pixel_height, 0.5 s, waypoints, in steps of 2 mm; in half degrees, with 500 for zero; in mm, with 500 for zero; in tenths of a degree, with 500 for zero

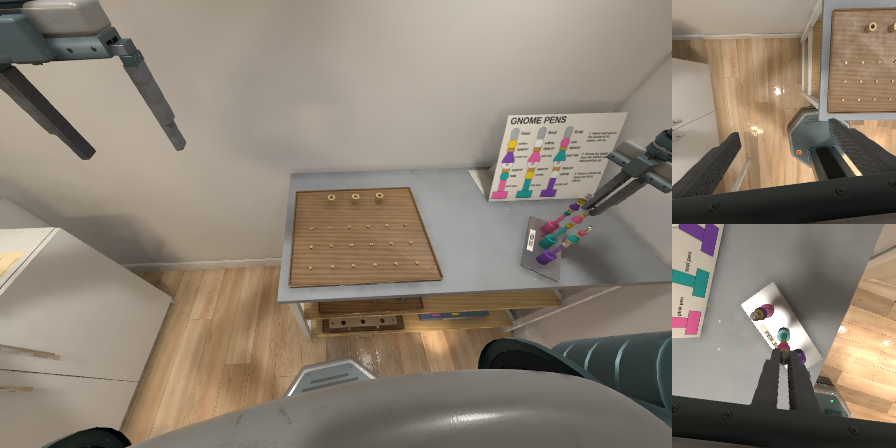R 682 442 400, 0 100 0, 23 0 -97, 12. L -328 204 322, 0 100 0, 98 0 18, 128. Base. Camera 1453, 0 79 62, 100 0 0

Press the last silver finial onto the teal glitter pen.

R590209502500500500488 L131144625500500500500 B500500500
